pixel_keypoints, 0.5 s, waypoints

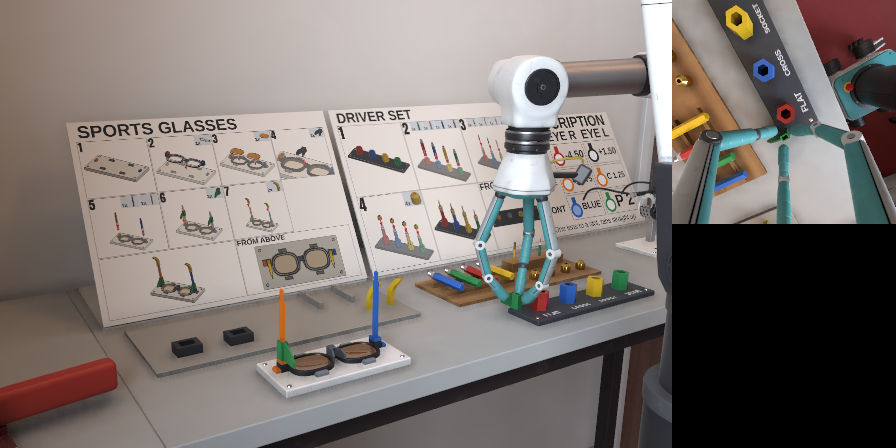R 258 98 998, 0 97 25, -44 22 -87, 21, tips 0 -17 199, 15 8 199, -15 8 199. Camera 369, 0 -97 -24

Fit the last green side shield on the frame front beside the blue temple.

R684481500680597495676607505t500506500i494497500m506497500
